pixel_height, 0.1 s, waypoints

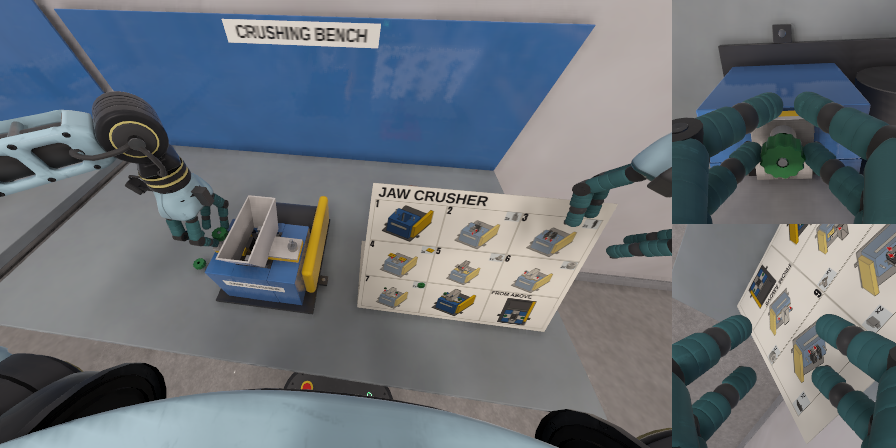R 355 238 174, 1 100 0, -42 0 91, 36, tips 19 -26 131, 19 26 131, -19 26 131, -19 -26 131. L -255 370 264, 0 100 0, 18 0 98, 6, tips 19 13 130, 19 -8 128, -19 -22 131, -19 20 131. Camera 552, 0 79 61, 100 0 0

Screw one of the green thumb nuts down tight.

R605227314500500500501t500500501i500500500m500500500r500501500 L213227180501565500513t500504502i500491503m500505500r500496500
